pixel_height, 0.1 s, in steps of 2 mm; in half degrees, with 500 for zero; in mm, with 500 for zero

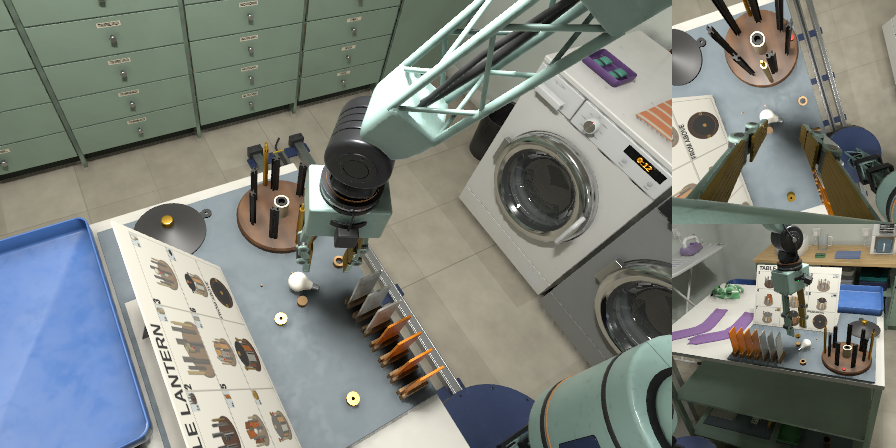R 92 722 414, 0 100 7, 100 0 5, 65. Camera 1686, 12 82 56, 99 -15 0

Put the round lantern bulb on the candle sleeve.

R322257484506524499502
